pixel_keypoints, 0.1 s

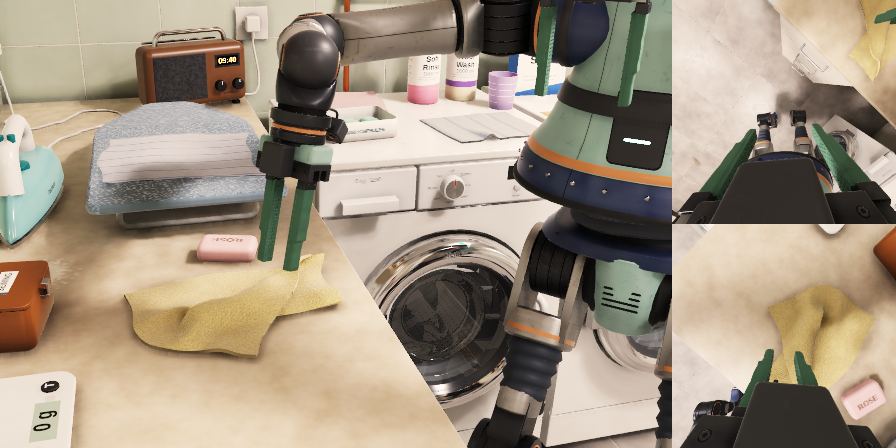R -68 37 895, -17 96 20, -79 -26 56, 30. L 275 -150 844, -1 92 39, -86 -20 46, 80. Camera 472, 1 -92 -39

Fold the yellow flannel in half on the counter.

R448421473450583471414567466 L759137500700291500790307500
